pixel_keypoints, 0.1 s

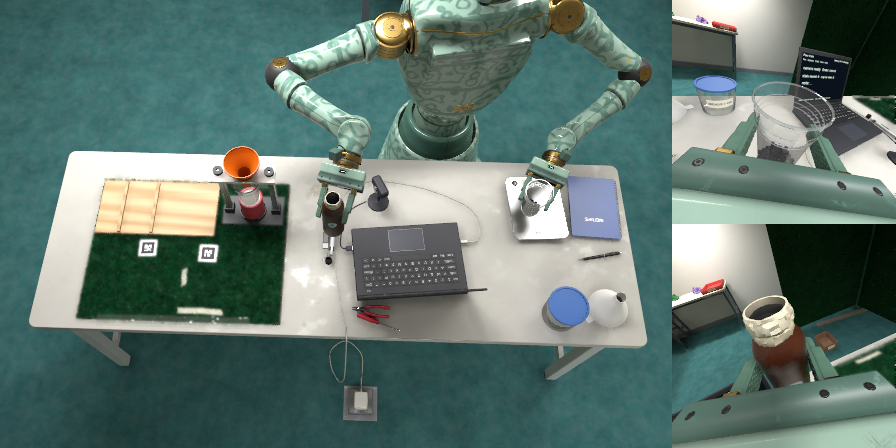R -10 -20 1535, -26 96 -8, -96 -25 13, 53. L 574 -65 1844, -46 87 -18, -88 -42 20, 66. Base. Camera 1801, 0 -42 -91

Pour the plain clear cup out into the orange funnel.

R508415501507491501483482500 L708416477674455479698476478 B500500500
